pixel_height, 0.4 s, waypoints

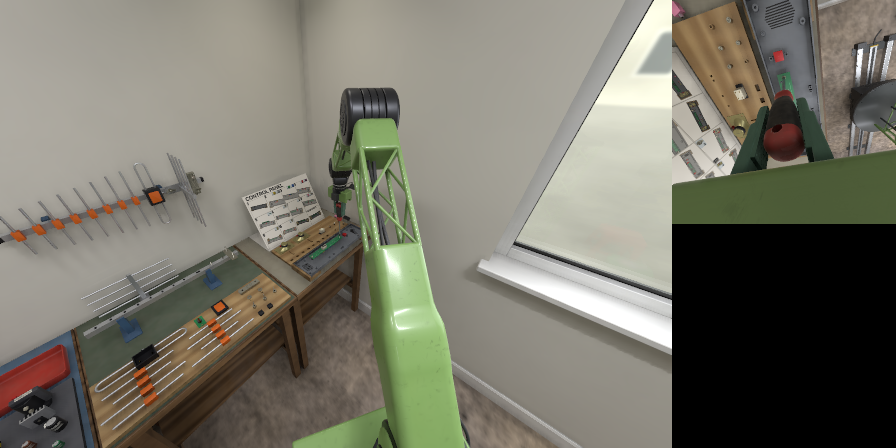R 18 594 962, 1 100 0, 77 0 -64, 32. Base. Camera 760, 0 56 83, 100 0 0

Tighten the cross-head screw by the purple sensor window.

R339212170500500500468 B500500500
